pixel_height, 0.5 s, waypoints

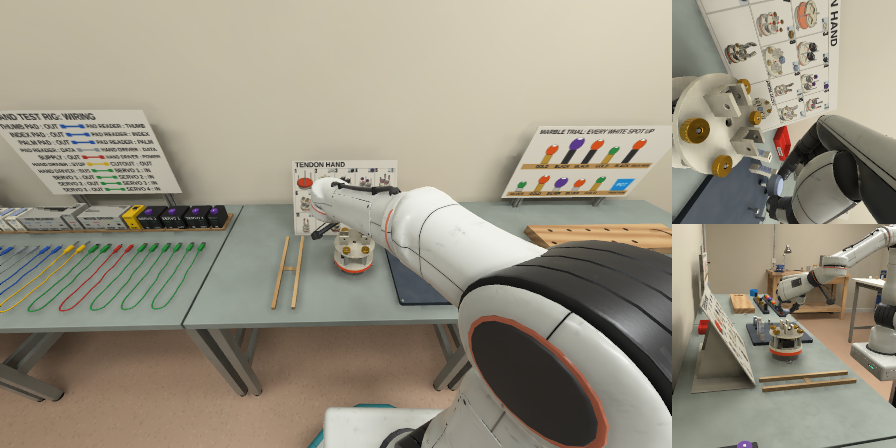R 167 463 546, 72 69 -4, 6 0 100, 14, tips 21 41 177, 22 88 179, 9 64 90, -14 61 80, -31 59 73. Base. Camera 620, 0 62 78, 100 0 0

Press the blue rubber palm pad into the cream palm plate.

R356226162500492501487t501509498i501491498m500500500r500500500l501500500 B500500500
